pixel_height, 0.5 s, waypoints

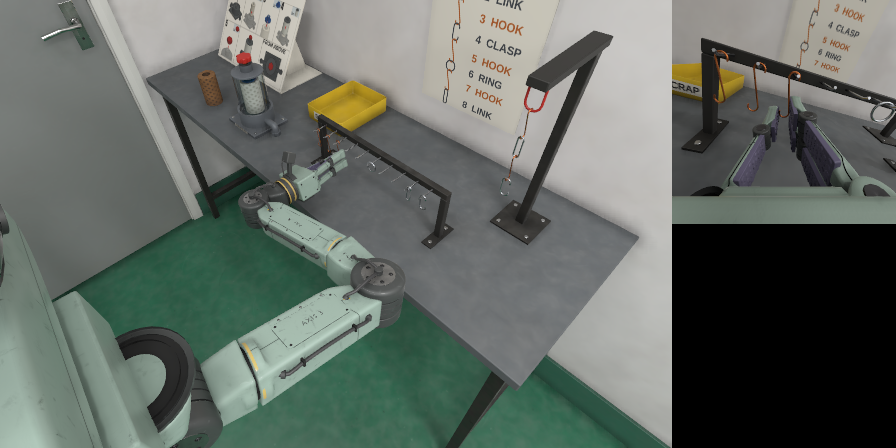R -33 651 794, 75 0 67, 64 -28 -72, 12. Base. Camera 738, -4 75 66, 100 5 0

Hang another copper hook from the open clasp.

R331160092500500500498 B501500500
